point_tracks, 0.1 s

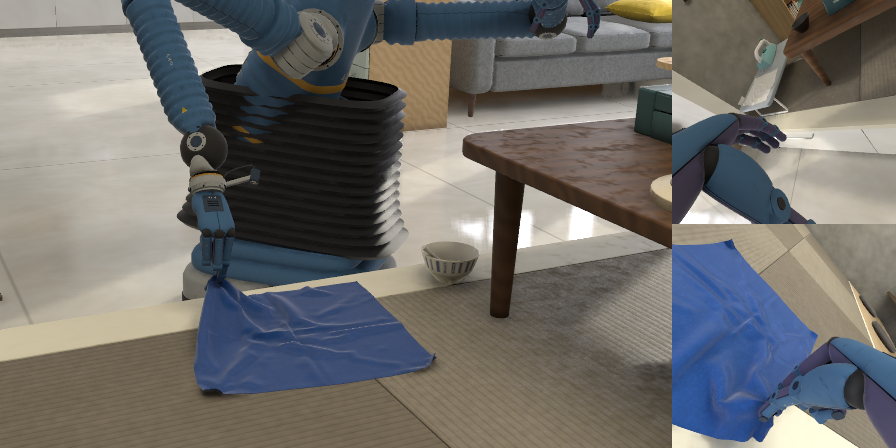R -210 94 1823, -5 94 32, 28 32 -90, 0, tips 16 28 144, 15 43 143, 7 36 75, -9 34 64. L 543 -467 2426, -3 95 32, -94 -13 30, 116, tips 15 27 139, 23 -111 142, 6 -111 142, -10 -112 137. Camera 749, 2 -95 -32
0: (220.0, 212.0, 1.784)
1: (218.2, 272.8, 1.832)
2: (220.1, 276.9, 1.814)
3: (0.016, 0.028, 0.144)
4: (0.015, 0.043, 0.143)
5: (0.007, 0.036, 0.075)
6: (-0.009, 0.034, 0.064)
10: (565.0, -21.4, 2.388)
11: (531.8, 27.6, 2.447)
12: (588.9, 31.5, 2.406)
13: (0.015, 0.027, 0.139)
14: (0.023, -0.111, 0.142)
15: (0.006, -0.111, 0.142)
16: (-0.010, -0.112, 0.137)

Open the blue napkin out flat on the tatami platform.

0: (231.5, 207.5, 1.789)
1: (223.0, 268.5, 1.833)
2: (225.1, 272.5, 1.814)
3: (0.015, 0.033, 0.144)
4: (0.016, 0.037, 0.140)
5: (0.007, 0.036, 0.073)
10: (565.1, -21.4, 2.388)
11: (531.8, 27.6, 2.447)
12: (589.0, 31.5, 2.405)
